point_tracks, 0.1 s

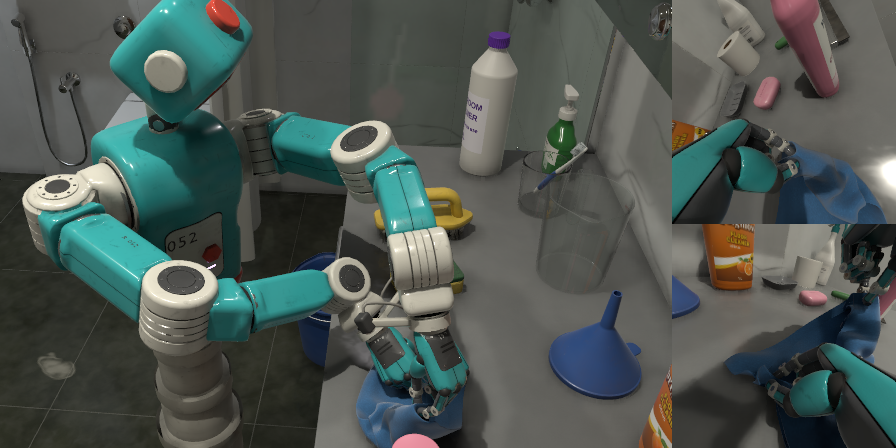R 117 195 844, 60 56 57, 23 56 -79, 0, tips 12 26 80, 12 37 81, 4 29 42, -6 27 38, -14 26 34. L 90 195 711, -26 78 57, -62 -59 52, 0, tips 8 -26 80, 12 -36 81, 4 -29 42, -6 -28 37, -14 -28 34. Camera 654, 1 -82 -58
0: (373.2, 332.9, 0.775)
1: (424.6, 370.7, 0.852)
2: (430.0, 382.5, 0.836)
3: (0.012, 0.026, 0.080)
4: (0.012, 0.037, 0.081)
5: (0.004, 0.029, 0.042)
6: (-0.006, 0.027, 0.038)
7: (-0.014, 0.026, 0.034)
10: (460.4, 327.6, 0.643)
11: (412.8, 398.4, 0.717)
12: (425.5, 412.0, 0.706)
13: (0.008, -0.026, 0.080)
14: (0.012, -0.036, 0.081)
15: (0.004, -0.029, 0.042)
16: (-0.006, -0.028, 0.037)
17: (-0.014, -0.028, 0.034)

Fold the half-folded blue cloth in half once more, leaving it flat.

0: (373.4, 333.6, 0.776)
1: (424.6, 371.3, 0.852)
2: (430.0, 383.0, 0.837)
3: (0.012, 0.035, 0.077)
4: (0.013, 0.028, 0.078)
6: (-0.007, 0.028, 0.037)
7: (-0.014, 0.028, 0.034)
10: (460.4, 327.5, 0.644)
11: (412.7, 398.3, 0.717)
12: (425.4, 411.9, 0.706)
13: (0.011, -0.034, 0.077)
14: (0.013, -0.029, 0.077)
15: (0.004, -0.030, 0.042)
